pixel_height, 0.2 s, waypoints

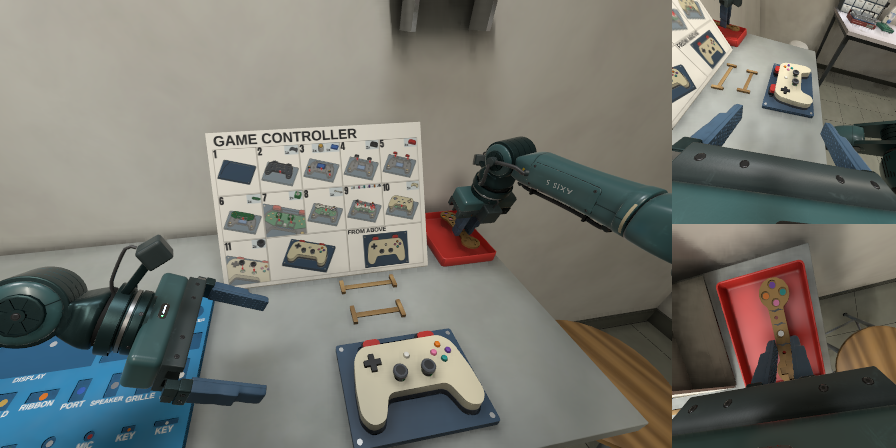R 290 404 546, -5 96 29, 99 0 16, 19. L -97 324 210, 85 50 14, 16 0 -99, 110. Base. Head 0 36. Camera 449, 0 58 81, 100 0 0

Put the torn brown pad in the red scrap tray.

R462230040500499500494 L254341126 B500500500
